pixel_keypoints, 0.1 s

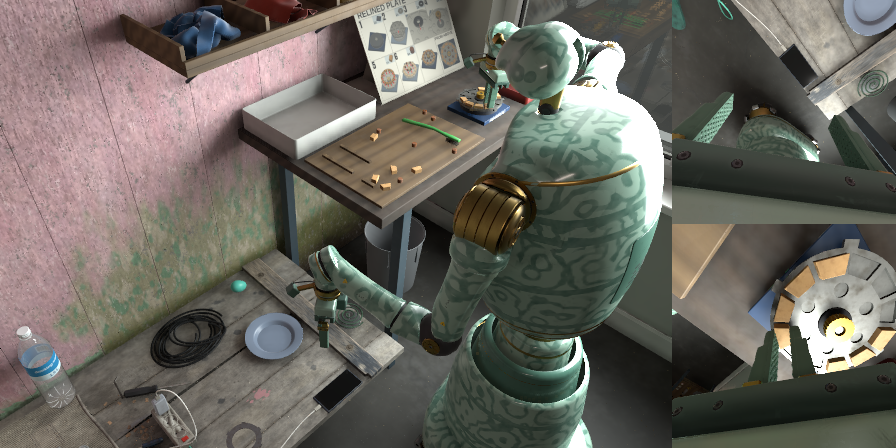R 476 -379 1750, 0 76 65, -24 -63 74, 15. L -18 250 1409, 1 75 66, 16 -65 74, 110. Base. Camera 1746, 0 -75 -66

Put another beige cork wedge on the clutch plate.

R657264501652321503648315499 L491599500 B500500500
